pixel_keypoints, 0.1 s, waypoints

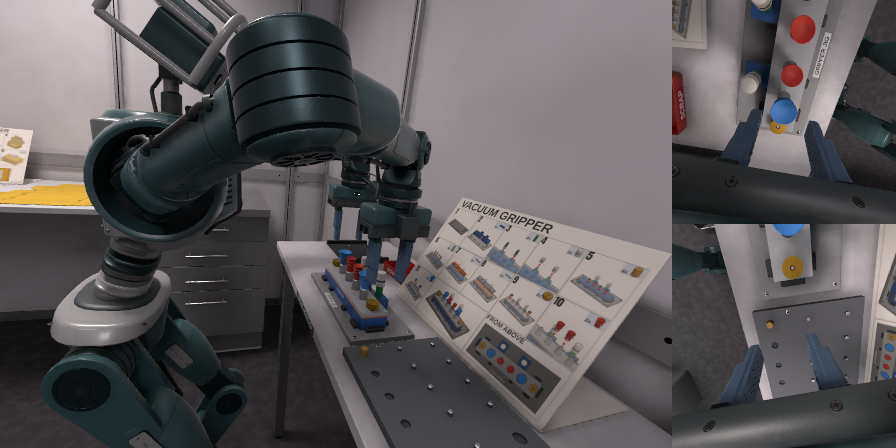R 86 87 542, -11 97 24, 92 1 40, 46. L 30 27 780, -11 96 25, -95 -3 -30, 46. Base. Camera 345, 10 -97 -24

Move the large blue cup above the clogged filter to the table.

R563483495534586500569584490 L517443502498514501523515501 B499500500
